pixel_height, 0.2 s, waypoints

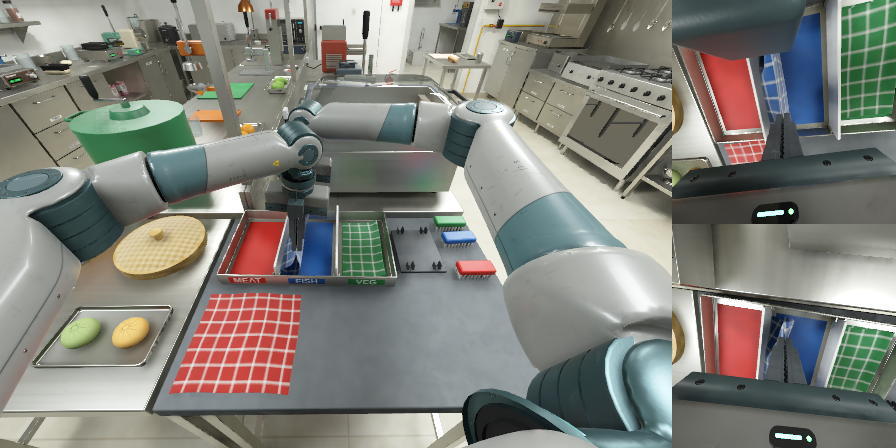R -93 461 577, -12 99 0, 99 12 -2, 2. L -96 460 446, -11 99 0, 99 11 -2, 2. Base. Camera 545, 0 66 75, 100 0 0

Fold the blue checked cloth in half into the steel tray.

R308215069500500504498 L304248069501500504498 B500500500
